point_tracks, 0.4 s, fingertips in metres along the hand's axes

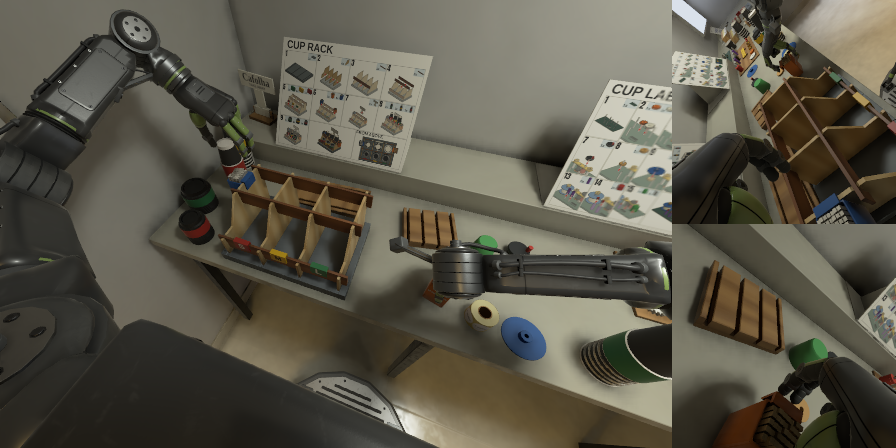R 246 128 566, 11 67 73, 60 -63 49, 75, tips 15 2 124, 24 92 125, 6 92 125, -10 40 66, -21 39 60. L -242 -176 579, 4 50 87, -94 -27 20, 71, tips 15 -3 125, 24 -90 125, 6 -89 125, -10 -40 66, -21 -39 59. Base. Head 20 52. Camera 597, 0 -61 -79
0: (459.7, 248.3, 0.478)
1: (437.8, 297.7, 0.543)
2: (454.6, 265.6, 0.589)
3 thumb: (0.015, 0.002, 0.124)
4 index: (0.024, 0.092, 0.125)
5 middle: (0.006, 0.092, 0.125)
6 ring: (-0.010, 0.040, 0.066)
7 little: (-0.021, 0.039, 0.060)
10: (201.4, 95.5, 0.475)
11: (210.7, 140.9, 0.588)
12: (245.4, 149.1, 0.570)
13 thumb: (0.015, -0.003, 0.125)
14 index: (0.024, -0.090, 0.125)
15 middle: (0.006, -0.089, 0.125)
16 ring: (-0.010, -0.040, 0.066)
17 little: (-0.021, -0.039, 0.059)
base: (0.000, 0.000, 0.000)
head: (0.351, 0.908)

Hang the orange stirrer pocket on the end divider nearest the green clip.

0: (459.4, 248.6, 0.479)
1: (438.5, 296.0, 0.546)
2: (453.6, 267.4, 0.587)
3 thumb: (0.015, 0.007, 0.124)
4 index: (0.024, 0.087, 0.125)
5 middle: (0.006, 0.087, 0.125)
7 little: (-0.021, 0.039, 0.059)
10: (201.4, 95.4, 0.475)
11: (210.6, 140.8, 0.588)
12: (245.5, 149.1, 0.569)
14 index: (0.024, -0.091, 0.125)
15 middle: (0.006, -0.091, 0.125)
17 little: (-0.021, -0.039, 0.060)
head: (0.349, 0.907)
